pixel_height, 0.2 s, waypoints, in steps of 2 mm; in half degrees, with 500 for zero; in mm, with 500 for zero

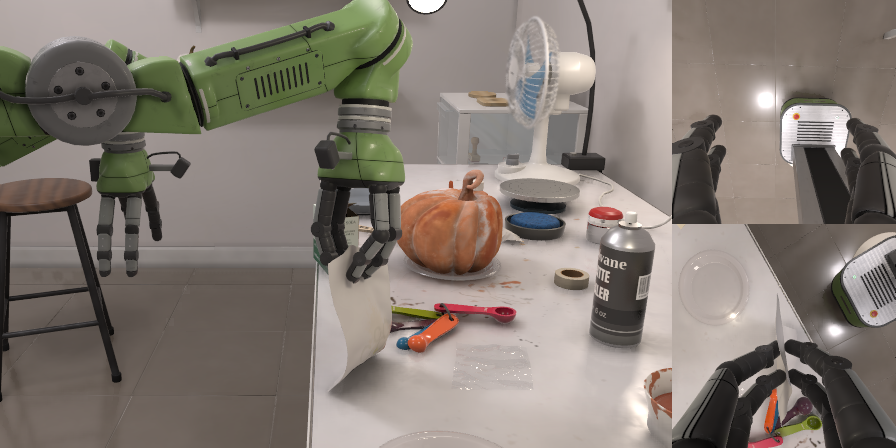R 23 287 746, -6 97 -22, -88 6 47, 0, tips 18 -7 148, 18 8 149, -18 10 148, -18 -5 148. L -297 351 980, 0 100 0, 1 0 -100, 126, tips 18 74 147, 18 -74 147, -18 -74 147, -18 74 147. Camera 1187, 0 30 95, 100 0 0

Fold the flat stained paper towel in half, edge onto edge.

R376290438479497465501t500515493i500479490m500481491r500518491 L132247418500500500500
